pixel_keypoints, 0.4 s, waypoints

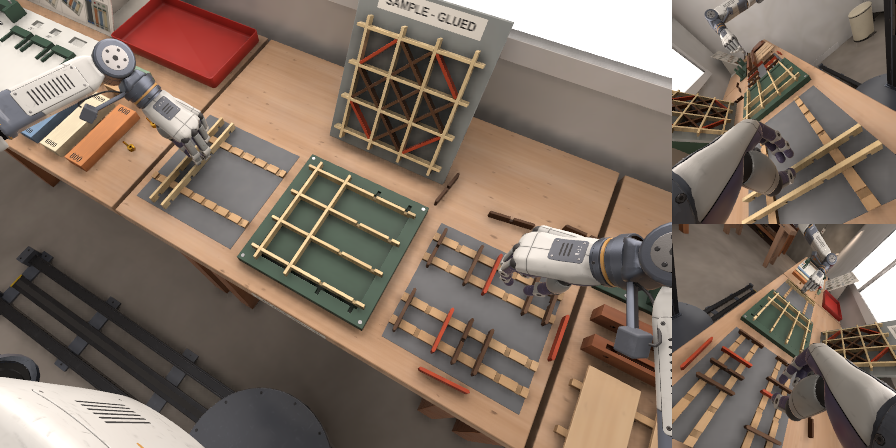R 279 92 612, 5 45 89, -86 -44 27, 7, tips 15 31 124, 16 62 125, 6 44 74, -10 40 66, -21 39 59. L -306 -149 871, 12 48 87, -85 -40 34, 13, tips 15 -33 124, 24 -61 126, 7 -61 126, -10 -40 66, -21 -39 59. Camera 740, -5 -45 -89

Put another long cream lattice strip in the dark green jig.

R715543501691596499672581501t500500501i500500500m500500500r500500500l500500500 L336348525358401520366408523t500500500i500500500r500500500l501500499
